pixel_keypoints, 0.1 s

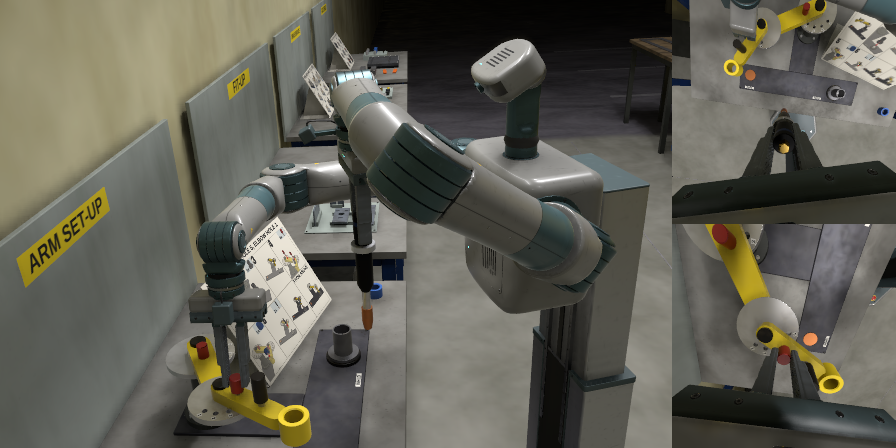R -182 282 1144, 6 97 22, 99 -4 -11, 23. L 48 16 1151, 7 91 41, -20 -39 90, 32. Base. Camera 985, -7 -91 -41

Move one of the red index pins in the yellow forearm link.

R391634495389727494406727496 L521419500523504494528516505
